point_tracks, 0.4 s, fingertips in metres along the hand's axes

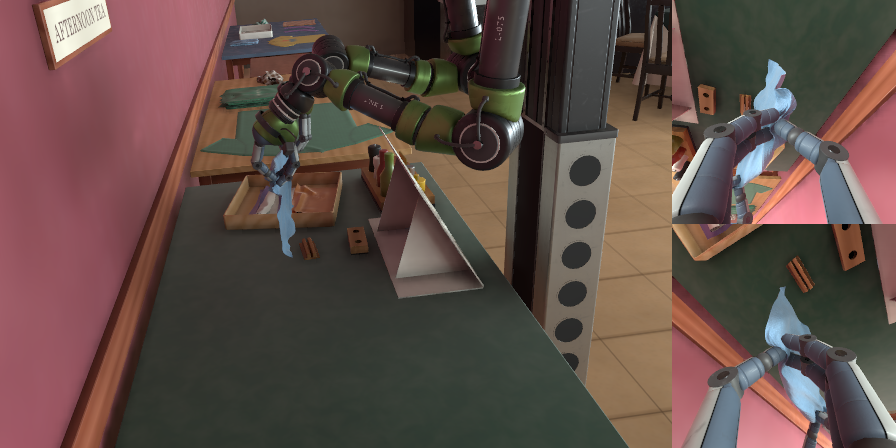R -112 -171 1461, -15 94 32, 93 24 -28, 0, tips 0 -6 142, 12 5 144, -12 6 144. L -132 -98 1306, -12 78 61, -94 10 -32, 0, tips 0 -2 143, 12 -14 146, -12 -18 145. Base. Camera 743, -7 -90 -42
0: (293.4, 97.6, 1.423)
1: (282.8, 148.4, 1.464)
2: (290.6, 150.2, 1.459)
3 thumb: (0.000, -0.006, 0.142)
4 index: (0.012, 0.005, 0.144)
5 middle: (-0.012, 0.006, 0.144)
10: (274.8, 125.3, 1.232)
11: (266.4, 176.3, 1.302)
12: (275.8, 175.5, 1.309)
13 thumb: (0.000, -0.002, 0.143)
14 index: (0.012, -0.014, 0.146)
15 middle: (-0.012, -0.018, 0.145)
base: (0.000, 0.000, 0.000)

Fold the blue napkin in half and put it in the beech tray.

0: (293.5, 97.5, 1.425)
1: (282.9, 148.3, 1.466)
2: (290.7, 150.1, 1.461)
3 thumb: (0.000, 0.004, 0.137)
4 index: (0.012, -0.003, 0.140)
5 middle: (-0.012, -0.003, 0.140)
10: (274.9, 125.0, 1.233)
11: (266.5, 176.0, 1.304)
12: (275.9, 175.2, 1.310)
13 thumb: (0.000, -0.014, 0.135)
14 index: (0.012, 0.001, 0.141)
15 middle: (-0.012, -0.010, 0.142)
base: (-0.002, -0.087, 0.001)
